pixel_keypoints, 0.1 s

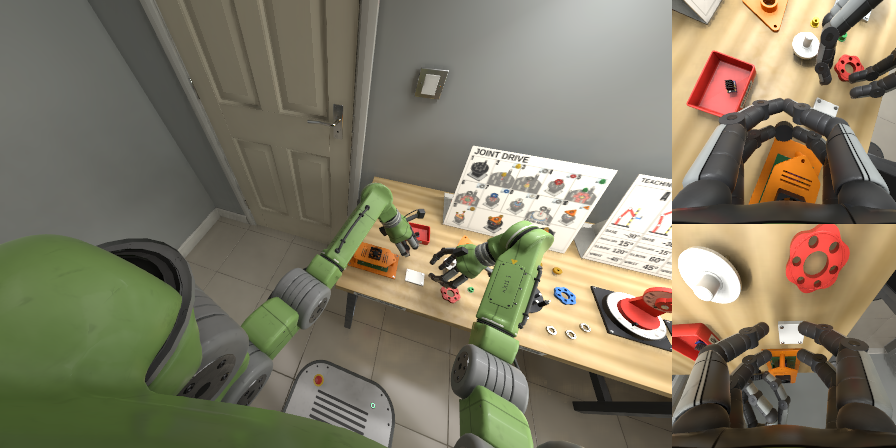R 320 148 706, -43 43 79, -33 74 -58, 31, tips 19 -24 147, 18 24 146, -18 23 146, -18 -23 147. L 248 71 744, 57 55 61, 3 73 -68, 0, tips 18 4 145, 18 -5 145, -18 -17 145, -18 17 145. Base. Camera 708, 0 -62 -79

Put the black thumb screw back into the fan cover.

R634551500600560496599577504i500500500m500500500r500500500 L560502488573536493569526503t500474482i500538471m500541474r500459474 B500500500
